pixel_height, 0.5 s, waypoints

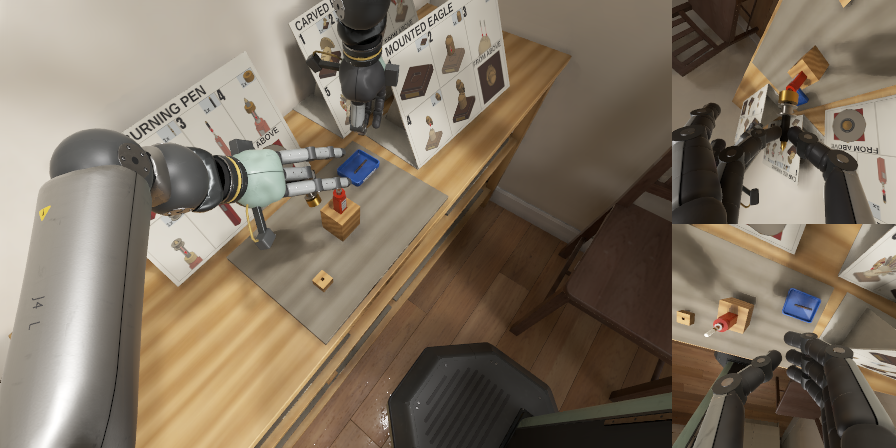R 29 488 521, 3 100 6, 27 -6 96, 4, tips 0 -12 145, 23 9 147, 0 10 147, -23 9 147. L -80 462 368, 47 70 54, -86 49 12, 5, tips 0 13 145, 23 -78 145, 0 -10 146, -23 -78 145. Base. Camera 717, -4 85 52, 100 5 0

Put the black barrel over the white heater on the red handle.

R362122229500500500499t500501500i500500500m500499500r500500500 L322164253536544531495t500494498i500500500m500510496r500500500 B500500500
